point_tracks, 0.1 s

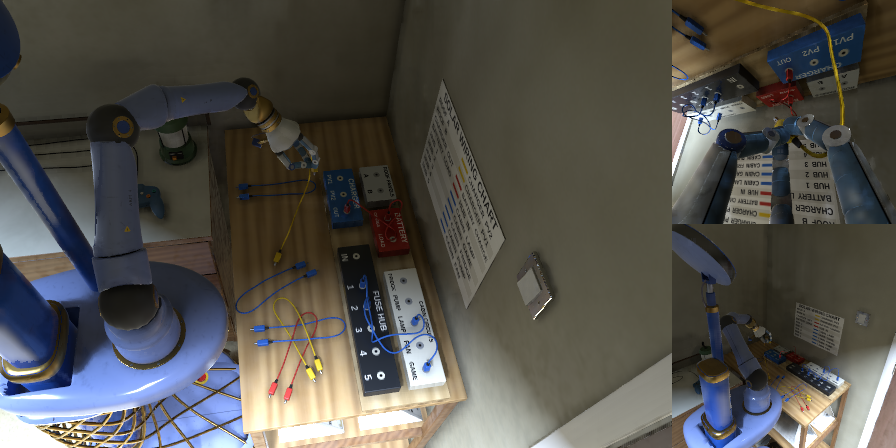R -66 -154 1417, 58 58 57, 62 -77 16, 1, tips 0 -2 141, 12 1 145, -12 2 146. Base. Camera 2098, 4 -56 -83
0: (279.6, 131.3, 1.348)
1: (306.8, 166.0, 1.415)
2: (311.9, 159.8, 1.418)
3: (0.000, -0.002, 0.141)
4: (0.012, 0.001, 0.145)
5: (-0.012, 0.002, 0.146)
base: (0.000, 0.000, 0.000)

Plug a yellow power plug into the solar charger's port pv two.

0: (289.2, 133.2, 1.369)
1: (313.9, 167.6, 1.440)
2: (321.8, 160.3, 1.438)
3: (0.000, 0.003, 0.137)
4: (-0.016, -0.006, 0.127)
5: (0.015, -0.005, 0.129)
